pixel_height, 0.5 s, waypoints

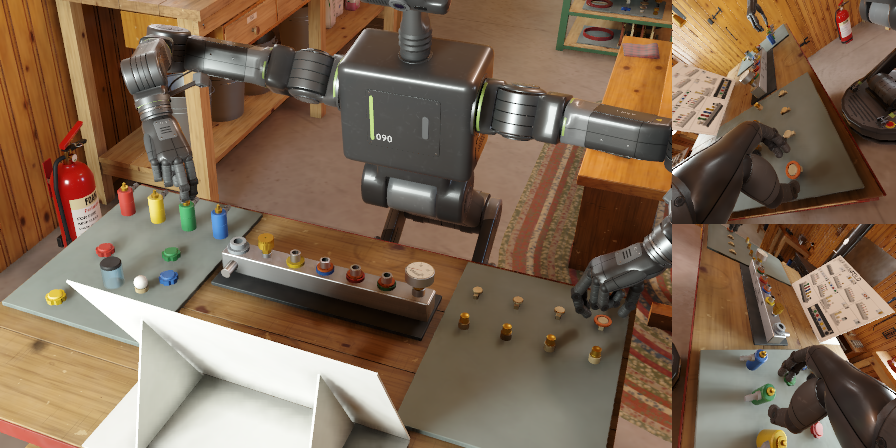R -290 797 1315, 1 100 0, 46 0 -89, 43, tips 15 18 124, 24 75 125, 6 75 125, -10 40 66, -22 39 59. L 438 853 1028, 0 100 0, 99 0 -15, 42, tips 15 -18 124, 23 -75 126, 6 -75 125, -10 -41 66, -21 -39 60. Base. Camera 896, 0 56 83, 100 0 0

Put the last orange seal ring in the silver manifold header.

R181187099t500499500i500500500m500500500l500500500 L602317025500500500501t500500500i500500500r500500500l500500500 B500500500
